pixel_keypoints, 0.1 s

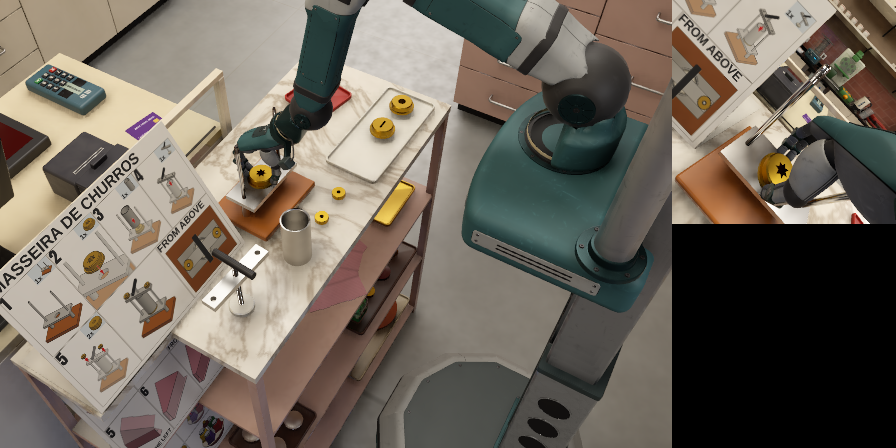R -154 -101 1412, -1 62 79, -91 -33 26, 46, tips 15 15 125, 22 75 125, 4 77 125. Base. Camera 1135, 0 -62 -78

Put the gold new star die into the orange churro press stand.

R418361501442435499406415503t500488500i500514500m500513500 B500500500
